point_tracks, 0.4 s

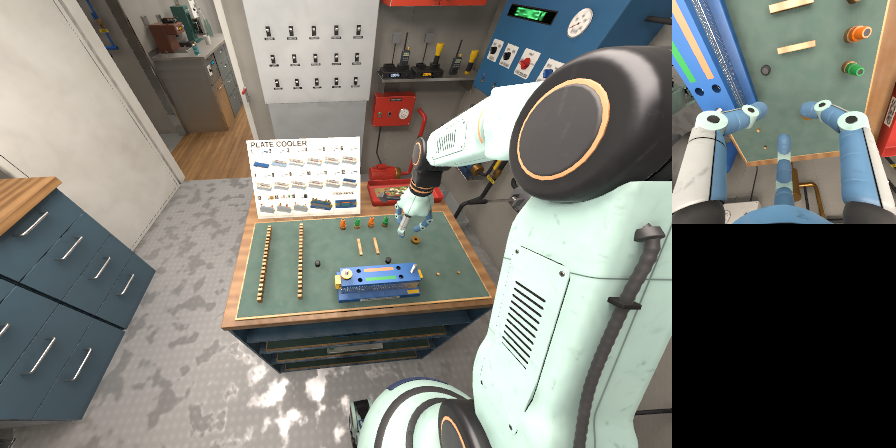R 217 10 689, 0 66 75, 59 -61 54, 43, tips 0 -30 146, 26 15 146, -25 15 146. Base. Head -5 49. Camera 680, 0 -66 -75
0: (416.1, 197.2, 0.599)
1: (401.0, 232.8, 0.672)
2: (409.6, 220.2, 0.706)
3: (0.000, -0.030, 0.146)
4: (0.026, 0.015, 0.146)
5: (-0.025, 0.015, 0.146)
base: (0.000, 0.000, 0.000)
head: (-0.080, 0.849)

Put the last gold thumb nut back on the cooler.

0: (433.7, 189.7, 0.641)
1: (424.2, 225.6, 0.710)
2: (419.3, 211.4, 0.752)
4: (0.026, 0.014, 0.146)
